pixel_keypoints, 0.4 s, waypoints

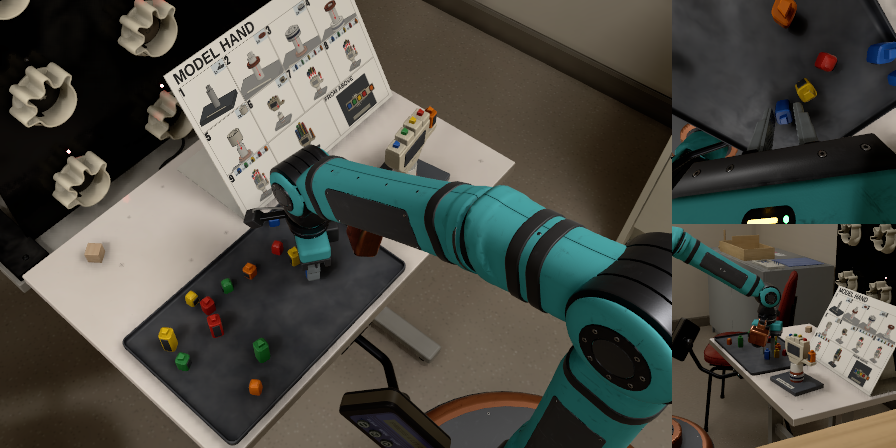R -42 69 1251, 1 58 81, -22 -79 57, 27. Camera 1089, -1 -58 -81

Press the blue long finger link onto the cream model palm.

R472499501477578502472543501
